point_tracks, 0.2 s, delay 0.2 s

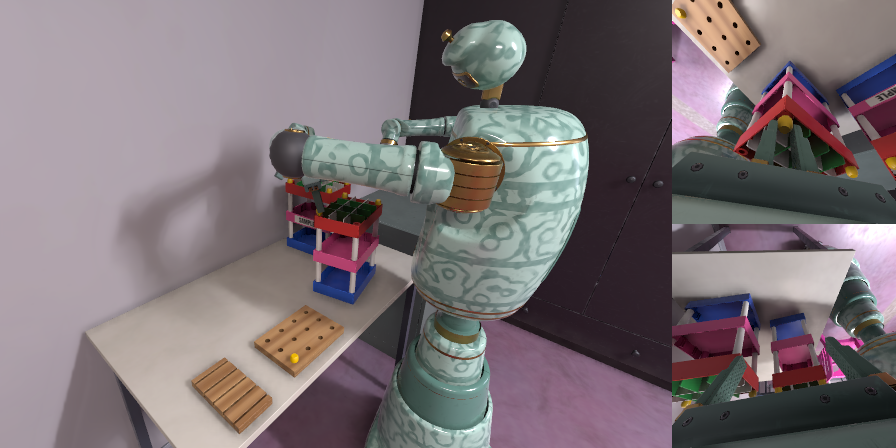R 173 -178 1292, -26 97 -5, 90 22 -38, 110. L -48 -53 989, 25 87 43, -8 -42 90, 19. Base. Camera 679, 4 -91 -42
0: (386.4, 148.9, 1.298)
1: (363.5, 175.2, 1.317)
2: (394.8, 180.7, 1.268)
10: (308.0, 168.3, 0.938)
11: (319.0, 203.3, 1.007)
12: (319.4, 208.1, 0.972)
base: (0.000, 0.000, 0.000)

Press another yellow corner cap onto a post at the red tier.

0: (386.5, 148.9, 1.298)
1: (363.6, 175.2, 1.317)
2: (394.8, 180.7, 1.268)
10: (307.9, 172.0, 0.943)
11: (319.0, 207.8, 1.003)
12: (319.2, 210.3, 0.985)
